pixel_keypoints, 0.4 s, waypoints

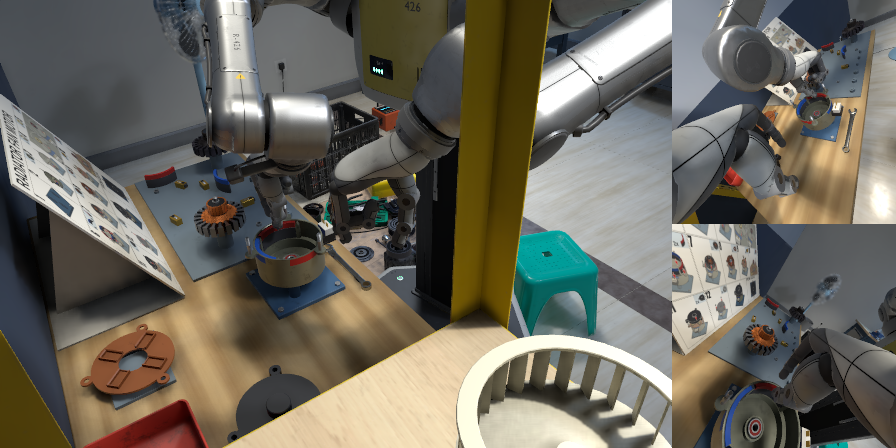R -98 -15 841, 4 77 64, -44 -56 70, 6, tips 16 34 134, 17 67 135, 7 47 80, -11 43 71. L 44 12 662, 8 82 56, 98 4 -20, 31, tips 13 -18 134, 16 -83 135, 7 -47 80, -11 -44 71. Base. Camera 553, -8 -82 -56

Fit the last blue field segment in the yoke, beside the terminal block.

R419341485438456473427444478t499496500i499504500m500500500r500500500 L529382500553515501516512499t500500500i500500500m499501500r500501499
